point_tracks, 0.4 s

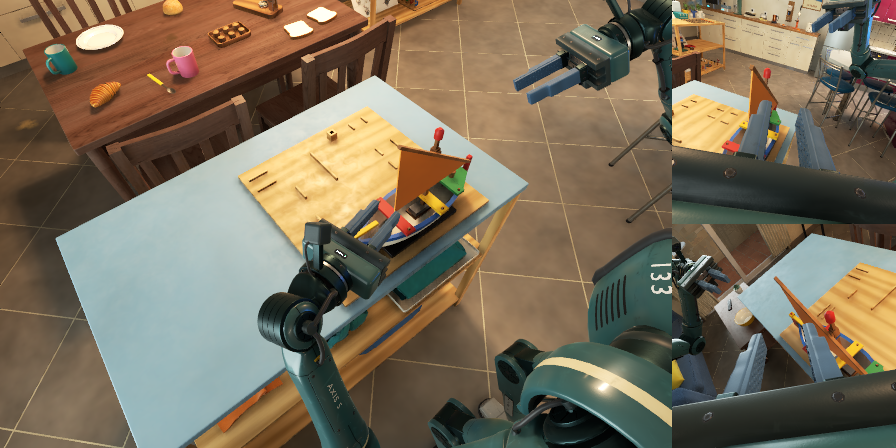R 313 -220 624, -86 43 28, -11 -69 72, 38. L 68 -13 568, 59 -62 51, 80 49 -33, 26. Base. Camera 820, -4 -57 -82
0: (606.0, 46.4, 0.591)
1: (536.6, 95.6, 0.603)
2: (519.7, 80.0, 0.645)
10: (332.9, 269.7, 0.507)
11: (394.5, 221.7, 0.561)
12: (368.4, 206.7, 0.576)
base: (0.000, 0.000, 0.000)

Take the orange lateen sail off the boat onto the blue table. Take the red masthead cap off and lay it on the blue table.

0: (583.4, 62.9, 0.586)
1: (505.1, 109.6, 0.631)
2: (501.0, 92.0, 0.670)
10: (321.9, 233.4, 0.618)
11: (384.3, 205.3, 0.659)
12: (365.9, 189.5, 0.678)
